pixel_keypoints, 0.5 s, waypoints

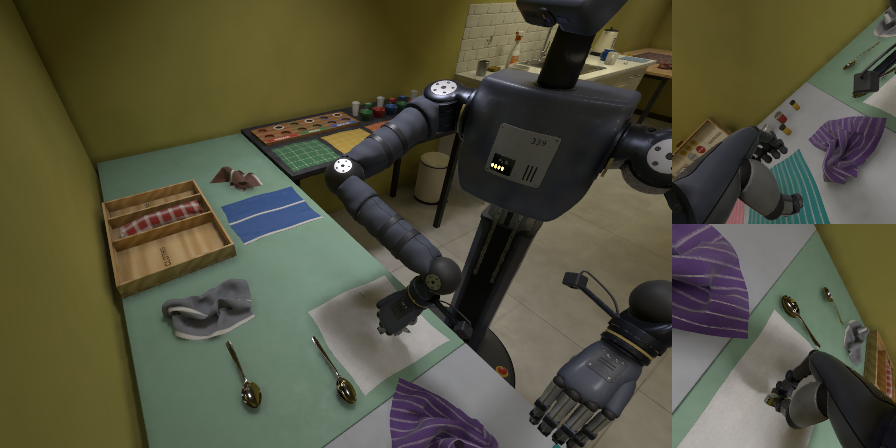R 149 248 789, 15 45 88, -88 46 -8, 0, tips 16 38 123, 24 47 125, 6 55 123, -11 43 56, -22 42 50. L 343 293 520, -13 85 50, 84 -17 52, 60, tips 15 -10 124, 21 -84 126, 4 -84 125, -12 -84 121, -27 -87 109. Base. Camera 732, 2 -79 -61

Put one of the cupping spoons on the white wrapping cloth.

R561653530568659525561665528t510527487i491477487m500495497r500500500l501500500 L753701500727757502700793497t500500500i500500500m500500500r500500500l500500500 B500500500
